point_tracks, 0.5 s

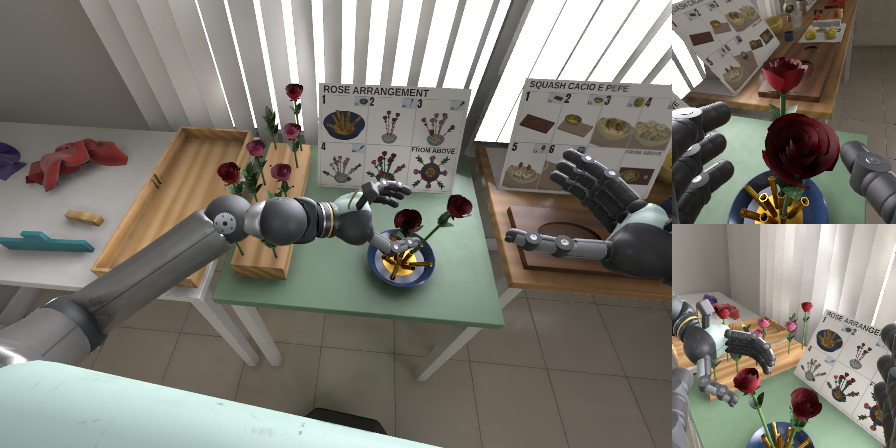R 288 -31 437, -73 -50 47, 67 -67 32, 126, tips 0 -75 145, 23 74 147, 0 74 147, -23 74 147. L 128 -11 593, 91 -3 42, 21 89 -40, 80, tips 0 50 145, 23 -45 147, 0 -49 147, -23 -44 147. Base. Camera 739, 0 -60 -80
0: (647.9, 247.2, 0.381)
1: (518.9, 236.4, 0.413)
2: (567.3, 167.8, 0.461)
3: (0.000, -0.075, 0.145)
4: (0.023, 0.074, 0.147)
5: (0.000, 0.074, 0.147)
6: (-0.023, 0.074, 0.147)
10: (346.0, 218.6, 0.543)
11: (411.5, 241.8, 0.573)
12: (395.5, 194.2, 0.613)
13: (0.000, 0.050, 0.145)
14: (0.023, -0.045, 0.147)
15: (0.000, -0.049, 0.147)
16: (-0.023, -0.044, 0.147)
base: (0.000, 0.000, 0.000)

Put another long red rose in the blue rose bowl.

0: (647.8, 247.2, 0.381)
1: (518.8, 236.5, 0.413)
2: (567.3, 167.8, 0.461)
10: (320.0, 217.5, 0.529)
11: (387.9, 238.9, 0.562)
12: (373.3, 193.9, 0.600)
13: (0.000, 0.047, 0.145)
15: (0.000, -0.045, 0.147)
16: (-0.023, -0.045, 0.147)
